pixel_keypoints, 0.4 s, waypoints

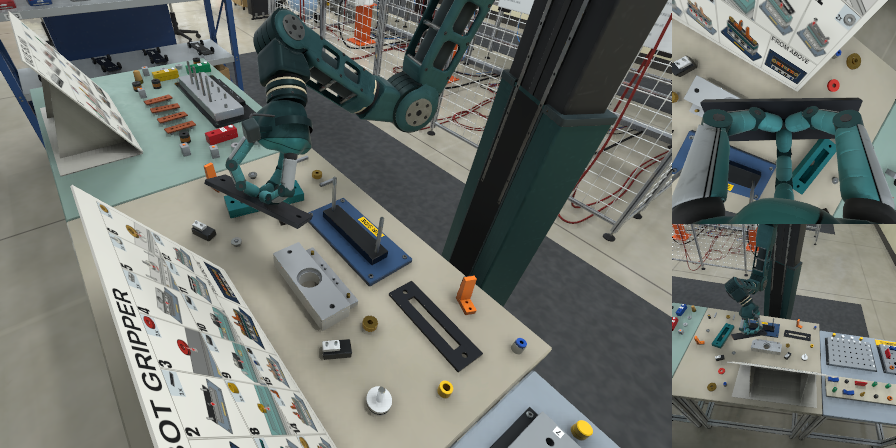R -124 -41 598, -37 85 38, -60 -52 60, 6, tips 0 -12 136, 10 6 136, -9 5 136. Base. Camera 551, 4 -73 -68

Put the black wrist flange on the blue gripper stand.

R504340542497447570492435581t500517486i478486476m521486477 B500500500
